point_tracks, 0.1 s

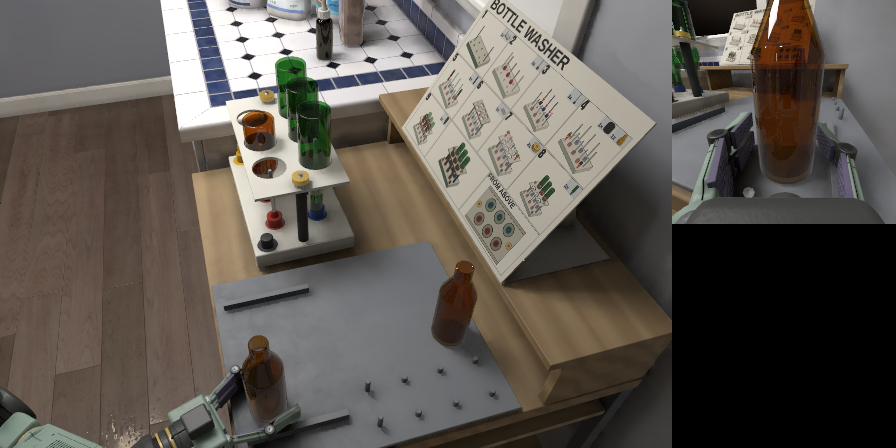R -89 247 817, 83 -39 40, 56 59 -59, 77. Base. Camera 1582, 1 -71 -70
0: (199.3, 433.5, 0.769)
1: (259.0, 365.4, 0.845)
2: (291.3, 415.6, 0.788)
base: (0.000, 0.000, 0.000)

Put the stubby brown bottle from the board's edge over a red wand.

0: (198.4, 434.1, 0.768)
1: (263.1, 373.5, 0.835)
2: (285.1, 407.8, 0.796)
